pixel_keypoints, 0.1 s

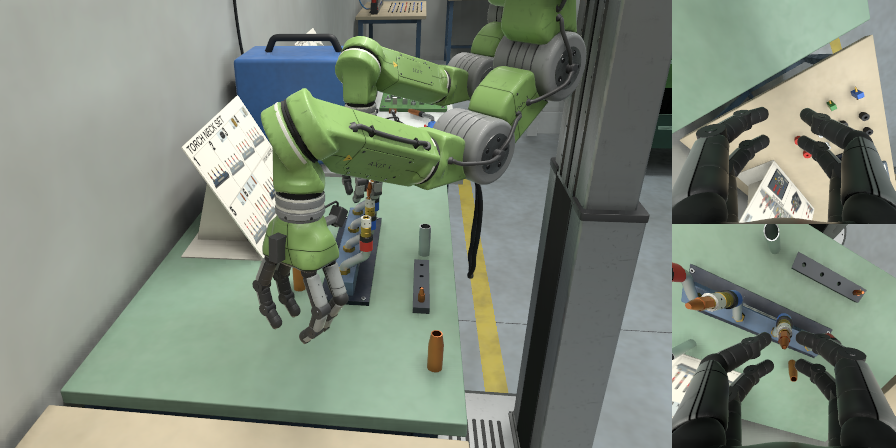R 51 -67 1160, 3 89 45, 31 42 -85, 26, tips 18 -21 146, 18 21 147, -18 21 146, -18 -21 146. L -47 125 754, -3 92 40, 79 26 -55, 34, tips 18 25 147, 18 -25 146, -18 -25 146, -18 25 146. Base. Camera 652, -3 -89 -45

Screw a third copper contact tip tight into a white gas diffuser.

R525366496518446494532457498t500501500i500500500m500500500r500500500 L463517500t500500500i500500500m500501500r500499500 B500500500
